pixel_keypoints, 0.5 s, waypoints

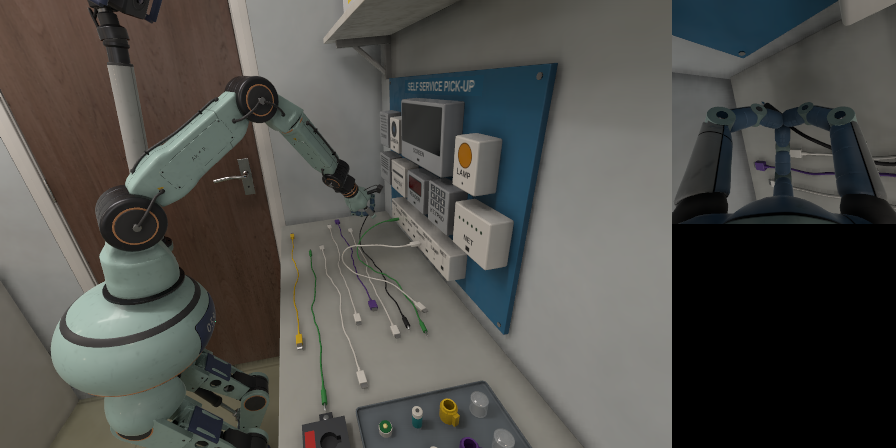R 131 -38 1158, 52 49 70, -44 86 -27, 2, tips 0 -10 130, 7 2 132, -10 4 132. Base. Camera 539, -9 -90 -42

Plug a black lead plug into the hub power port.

R517456488539482467537486471t500501500i492498495m506499496 B500500500
